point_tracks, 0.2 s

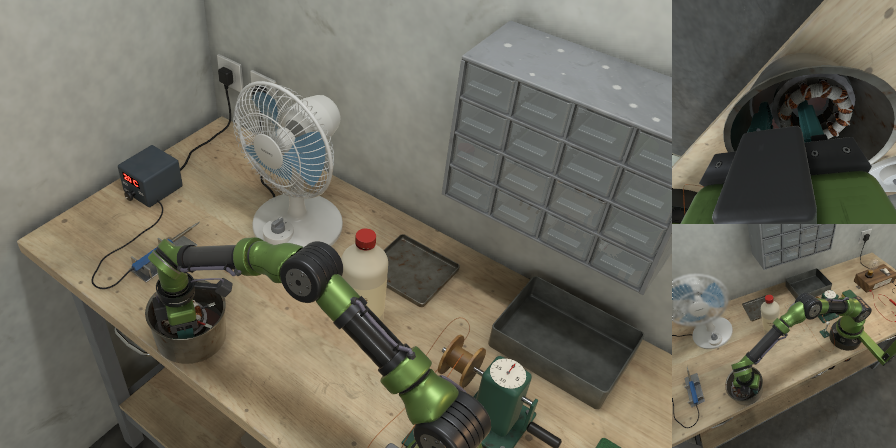R -294 220 1416, -1 73 69, -31 -66 69, 38. Camera 1164, 1 -73 -69
0: (176.5, 294.7, 1.334)
1: (187.6, 346.3, 1.396)
2: (182.7, 323.8, 1.436)

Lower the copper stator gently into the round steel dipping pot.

0: (175.1, 287.9, 1.321)
1: (186.3, 340.3, 1.383)
2: (181.4, 317.7, 1.423)
